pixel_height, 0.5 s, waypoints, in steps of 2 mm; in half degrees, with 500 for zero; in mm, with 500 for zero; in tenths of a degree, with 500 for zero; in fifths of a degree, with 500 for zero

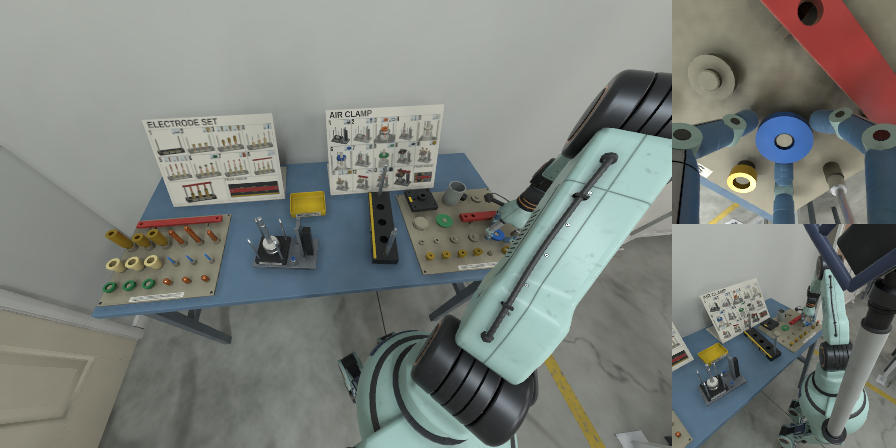R 543 634 415, 0 100 0, 94 0 33, 49, tips 0 -33 146, 28 17 146, -28 16 147. Base. Head -24 54. Camera 1520, 0 81 58, 100 0 0

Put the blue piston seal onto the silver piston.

R495233443501498500478t500513497i484491495m516490494 B499500500
